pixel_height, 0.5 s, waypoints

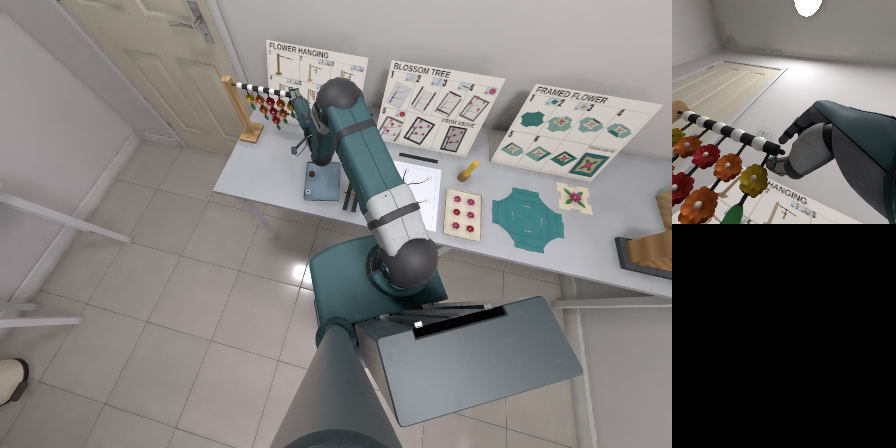R -157 585 720, -42 13 90, -4 -99 13, 15, tips 16 25 124, 15 68 126, 7 43 73. Base. Camera 836, 0 93 36, 100 0 0

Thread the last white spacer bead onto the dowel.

R302111227476496507499t500499500i500499500m499500502 B500500500
